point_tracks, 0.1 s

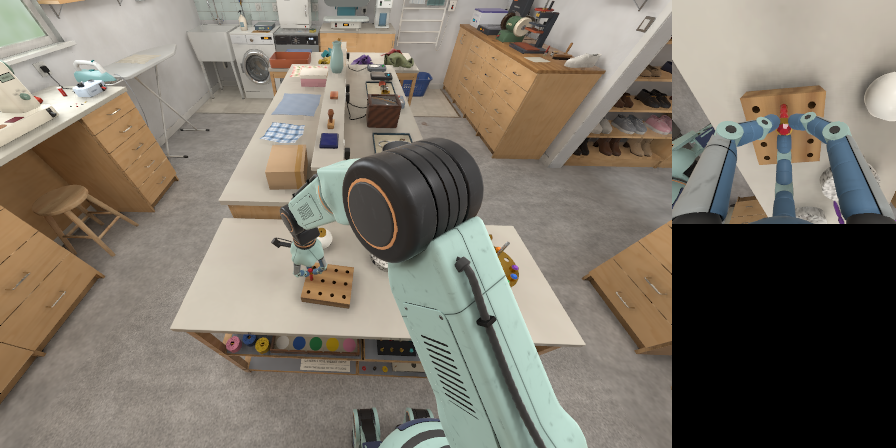R -81 144 735, 0 66 75, 69 -55 47, 14, tips 0 -14 146, 13 7 146, -13 8 146. Base. Camera 742, 0 -66 -75
0: (305.3, 246.6, 0.645)
1: (305.1, 272.4, 0.727)
2: (313.0, 265.5, 0.743)
3: (0.000, -0.014, 0.146)
4: (0.013, 0.007, 0.146)
5: (-0.013, 0.008, 0.146)
base: (0.000, 0.000, 0.000)

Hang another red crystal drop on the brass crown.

0: (308.3, 236.4, 0.618)
1: (309.4, 263.2, 0.704)
2: (314.2, 258.7, 0.714)
3: (0.000, -0.006, 0.142)
4: (0.001, 0.001, 0.140)
5: (-0.002, 0.001, 0.140)
